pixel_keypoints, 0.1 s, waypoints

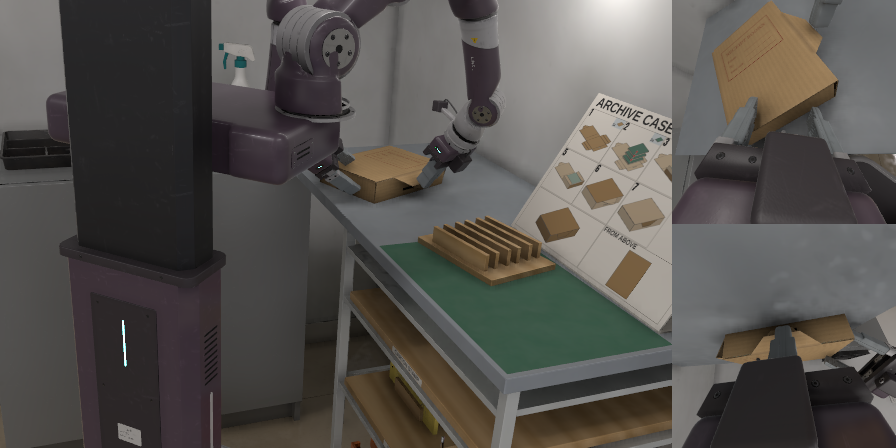R 188 -94 1600, -44 58 68, -72 22 -66, 0. L 28 -107 1608, 62 41 67, 12 79 -60, 73. Base. Camera 552, 5 -92 -38

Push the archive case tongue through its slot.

R616382507590435509582439506 L476384501515447502509402500 B500500500
